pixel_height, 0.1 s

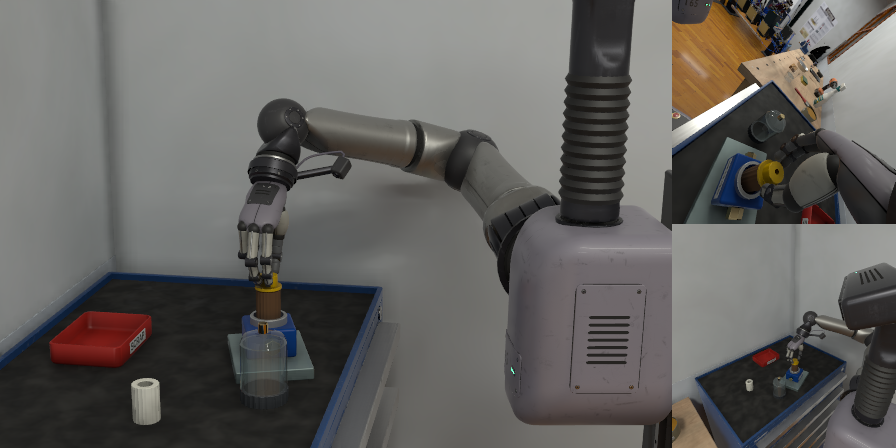R -86 407 1303, 0 100 2, -30 2 -95, 31, tips 12 18 105, 20 61 105, 6 61 105, -8 34 55. Base. Camera 532, 0 25 97, 100 0 0

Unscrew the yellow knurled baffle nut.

R267271125498575502500t500500500i500500500m500500500r500500500 B500500500
